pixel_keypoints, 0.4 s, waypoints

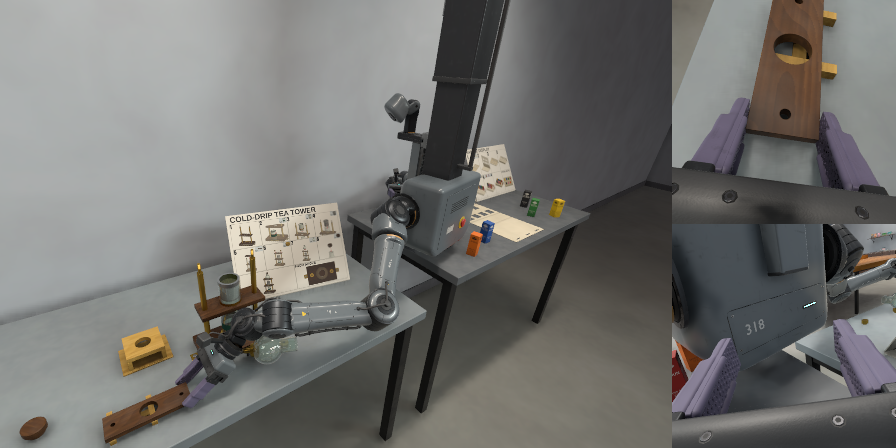R 305 -128 1565, 5 33 -94, -100 -7 -7, 81. L -358 400 824, -67 72 -17, -58 -37 72, 58. Base. Camera 757, 5 -90 -42

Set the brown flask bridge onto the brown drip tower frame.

L387673483340710462347742465
